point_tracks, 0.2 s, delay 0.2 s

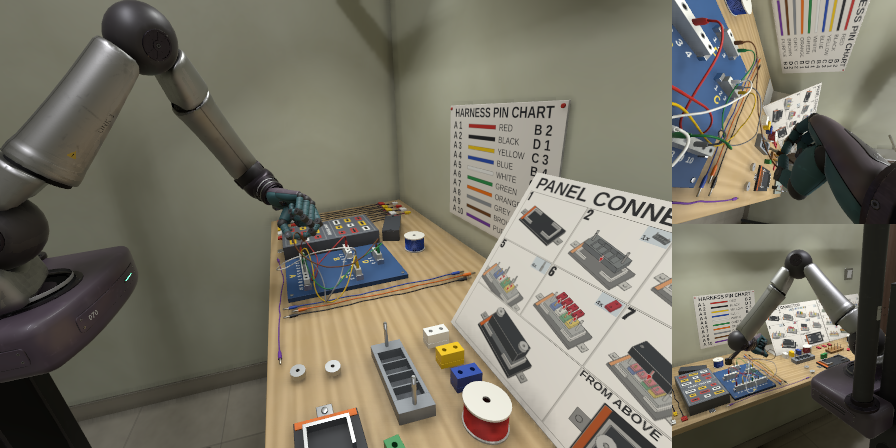R -71 34 676, 15 86 -48, 96 -25 -14, 0, tips 18 37 106, 19 53 108, 6 45 63, -10 43 56, -22 42 51. Base. Camera 405, -12 -93 -35
0: (296.8, 193.4, 0.734)
1: (297.7, 239.8, 0.677)
2: (306.4, 237.6, 0.675)
3: (0.018, 0.037, 0.106)
4: (0.019, 0.053, 0.108)
5: (0.006, 0.045, 0.063)
6: (-0.010, 0.043, 0.056)
7: (-0.022, 0.042, 0.051)
base: (0.000, 0.000, 0.000)

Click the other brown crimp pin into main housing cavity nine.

0: (286.7, 217.6, 0.777)
1: (288.9, 260.0, 0.707)
2: (297.6, 258.3, 0.710)
3: (0.019, 0.047, 0.101)
4: (0.020, 0.045, 0.103)
6: (-0.010, 0.042, 0.056)
7: (-0.021, 0.041, 0.052)
